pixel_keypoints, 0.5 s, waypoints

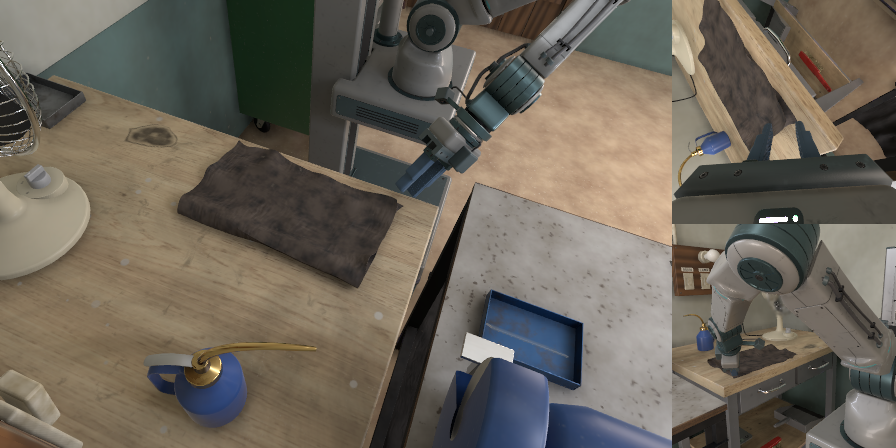R 128 -66 750, -65 66 38, 61 16 77, 32. Camera 590, 8 -60 -79

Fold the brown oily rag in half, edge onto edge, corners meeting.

R623370505564439505577449500
